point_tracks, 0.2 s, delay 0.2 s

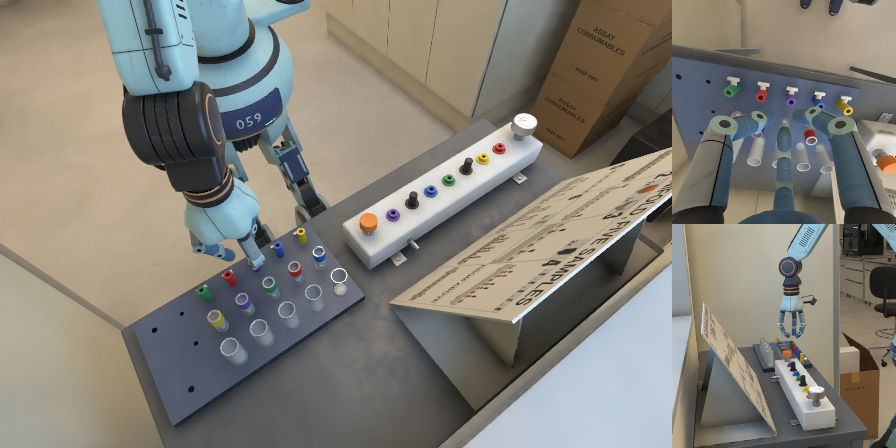R -142 40 594, 5 55 83, 97 -23 9, 23, tips 0 -20 146, 17 10 146, -17 10 146. Base. Camera 592, -5 -55 -83
0: (216.8, 202.7, 0.494)
1: (226.9, 253.2, 0.592)
2: (255.2, 246.4, 0.596)
3: (0.000, -0.020, 0.146)
4: (0.017, 0.010, 0.146)
5: (-0.017, 0.010, 0.146)
base: (0.000, 0.000, 0.000)

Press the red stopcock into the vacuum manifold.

0: (195.5, 223.5, 0.508)
1: (208.7, 269.7, 0.606)
2: (236.6, 262.7, 0.610)
4: (0.016, 0.010, 0.147)
5: (-0.016, 0.010, 0.146)
